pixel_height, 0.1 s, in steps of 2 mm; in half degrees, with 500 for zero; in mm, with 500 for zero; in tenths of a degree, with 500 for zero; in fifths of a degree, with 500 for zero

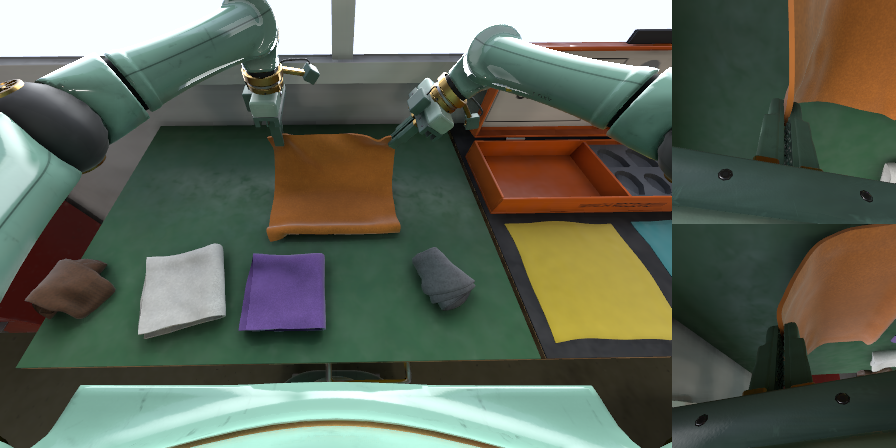R 132 361 457, -57 82 6, 6 12 -99, 4. L -128 358 458, 0 100 4, 0 4 -100, 3. Base. Head 0 57. Camera 1279, 0 84 54, 100 0 0

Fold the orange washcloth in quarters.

R394139461500500501502 L278137463500500500497 B500500500 E501500
